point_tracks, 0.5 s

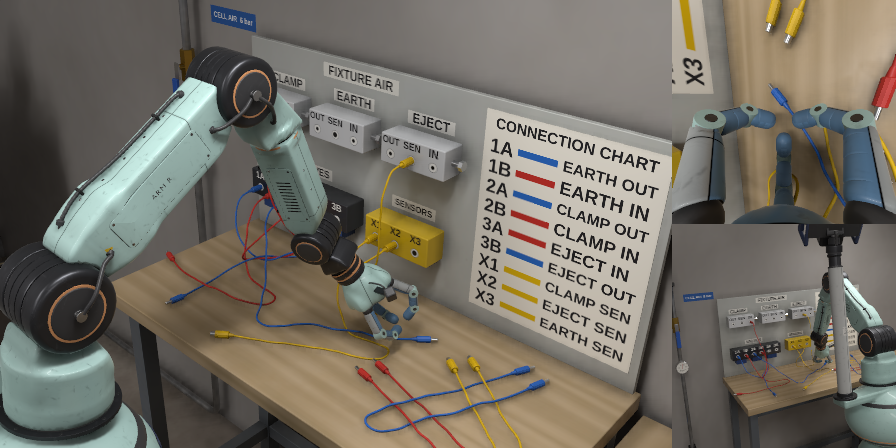R 124 188 1460, 63 66 41, -77 60 22, 21, tips 0 -19 133, 16 9 133, -16 9 132. Base. Camera 880, 0 -89 -46
0: (361.6, 283.0, 1.411)
1: (409.6, 316.7, 1.456)
2: (392.4, 329.2, 1.465)
3: (0.000, -0.019, 0.133)
4: (0.016, 0.009, 0.133)
5: (-0.016, 0.009, 0.132)
base: (0.000, 0.000, 0.000)

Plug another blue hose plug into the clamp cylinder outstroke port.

0: (373.2, 290.7, 1.422)
1: (420.2, 324.4, 1.467)
2: (402.9, 336.6, 1.476)
5: (-0.016, 0.010, 0.133)
